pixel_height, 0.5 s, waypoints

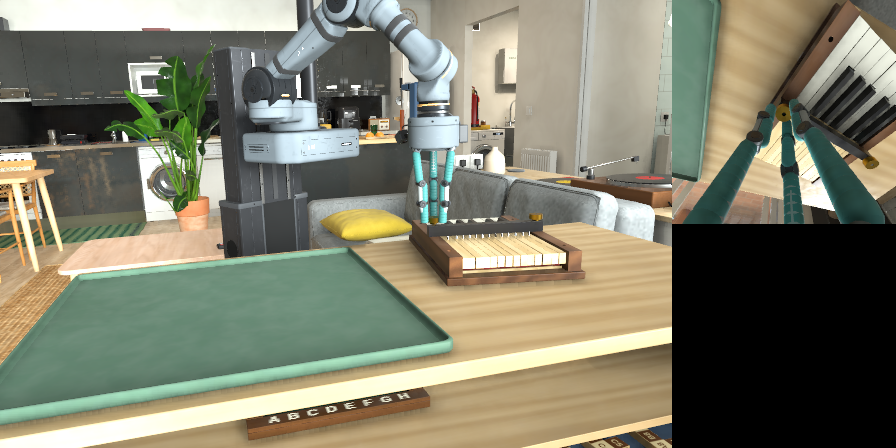R 192 207 1003, 0 100 -1, 19 1 98, 26. Base. Camera 303, -1 21 98, 100 4 0

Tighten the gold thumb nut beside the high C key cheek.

R432215095500590500492 B500500500
